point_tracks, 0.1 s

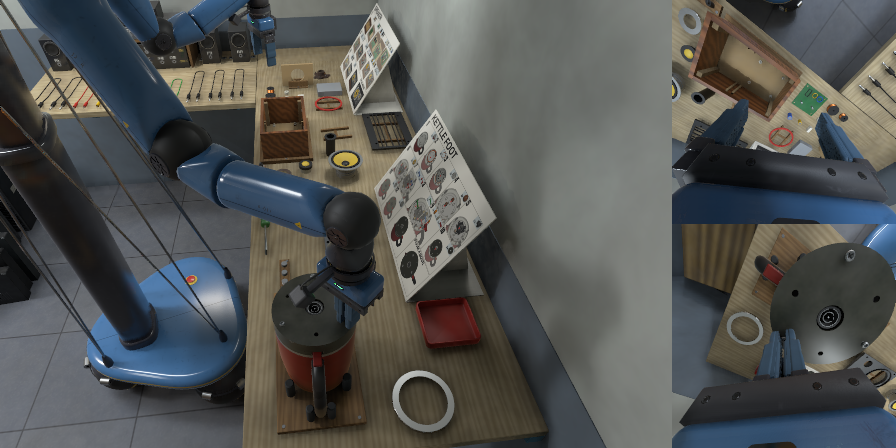R 21 154 706, 0 71 70, -76 -46 46, 8. L -229 -540 1353, 0 71 70, -52 -60 61, 94. Base. Camera 841, 0 -71 -70
0: (349.0, 269.6, 0.622)
1: (353.9, 319.6, 0.700)
2: (341.0, 310.3, 0.713)
10: (258.8, 15.4, 1.269)
11: (256.4, 48.7, 1.388)
12: (271.2, 61.5, 1.318)
base: (0.000, 0.000, 0.000)

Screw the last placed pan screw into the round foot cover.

0: (349.0, 269.6, 0.622)
1: (349.5, 319.8, 0.700)
2: (345.2, 310.2, 0.713)
10: (258.9, 15.4, 1.269)
11: (256.4, 48.7, 1.388)
12: (271.2, 61.5, 1.318)
